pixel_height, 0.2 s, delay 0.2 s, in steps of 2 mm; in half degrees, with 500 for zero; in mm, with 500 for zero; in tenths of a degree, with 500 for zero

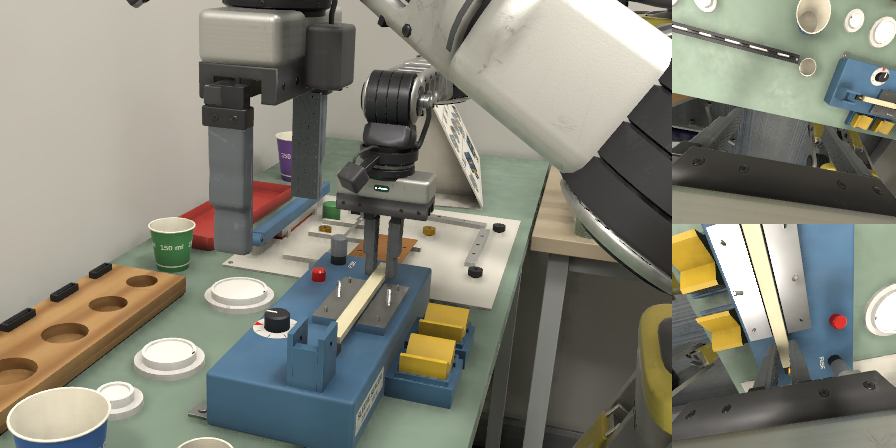R 71 357 903, 0 100 1, -95 -1 31, 15. L -34 149 477, 0 100 0, 31 0 95, 110. Base. Camera 1261, 1 32 95, 100 -4 0

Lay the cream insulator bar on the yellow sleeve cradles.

R379268450500500500486 L273202556 B500500500
